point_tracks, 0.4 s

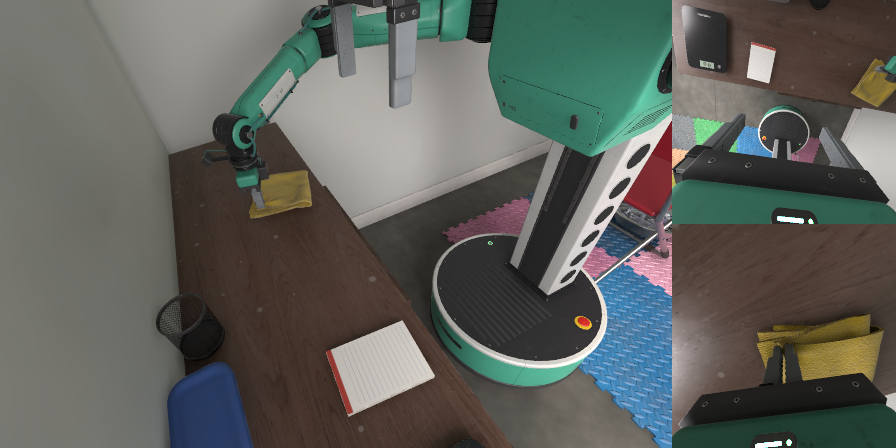R -204 -58 855, 12 72 69, -15 -67 73, 5. L 38 -162 352, 12 73 67, -40 -58 71, 110. Camera 1342, -12 -72 -68
0: (245.4, 163.7, 0.773)
1: (259.1, 204.4, 0.846)
2: (259.3, 198.6, 0.864)
10: (362.4, -69.7, 0.272)
11: (344.3, 63.4, 0.398)
12: (401.8, 93.8, 0.306)

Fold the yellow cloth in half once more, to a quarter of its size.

0: (241.3, 154.0, 0.754)
1: (255.8, 196.1, 0.829)
2: (256.0, 191.5, 0.843)
10: (361.4, -69.1, 0.272)
11: (343.8, 63.8, 0.398)
12: (401.0, 94.2, 0.306)
